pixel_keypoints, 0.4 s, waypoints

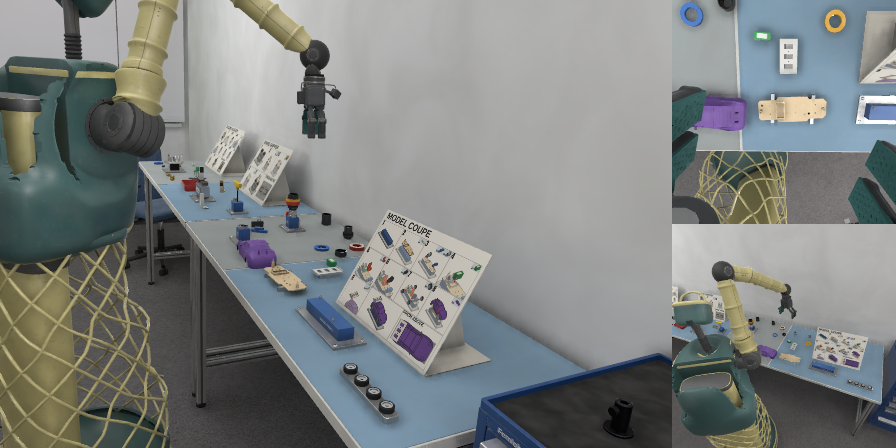R -67 -262 1641, -3 97 25, 18 25 -95, 112. Base. Camera 1472, 6 -96 -26

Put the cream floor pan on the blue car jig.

R472342484480399486465407481
